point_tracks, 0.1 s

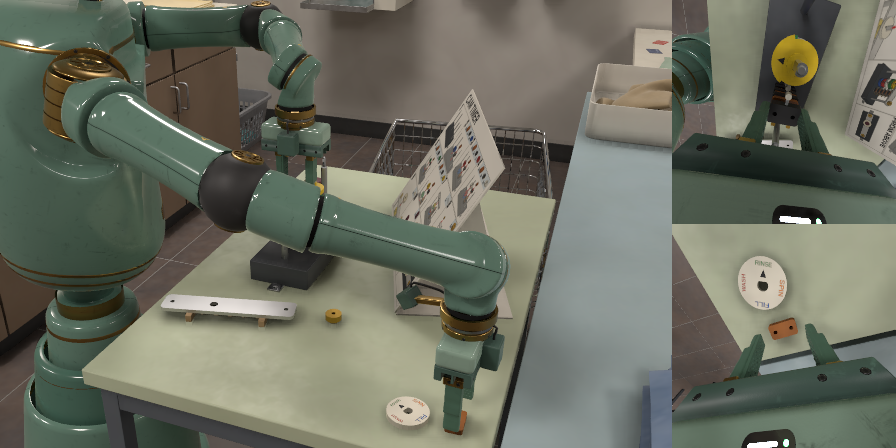R 161 236 948, -1 90 44, 41 -40 82, 58. L -69 -63 1287, -1 90 44, 94 16 -31, 40. Base. Camera 662, 0 -90 -44
0: (466.1, 327.0, 0.895)
1: (449.8, 422.4, 0.916)
2: (465.8, 386.2, 0.980)
10: (294.8, 122.7, 1.235)
11: (311.5, 190.1, 1.278)
12: (280.6, 185.3, 1.296)
base: (0.000, 0.000, 0.000)

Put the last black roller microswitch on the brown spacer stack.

0: (466.1, 326.8, 0.895)
1: (449.8, 422.3, 0.916)
2: (465.9, 386.1, 0.980)
10: (295.0, 125.0, 1.236)
11: (308.8, 191.7, 1.281)
12: (283.6, 187.8, 1.296)
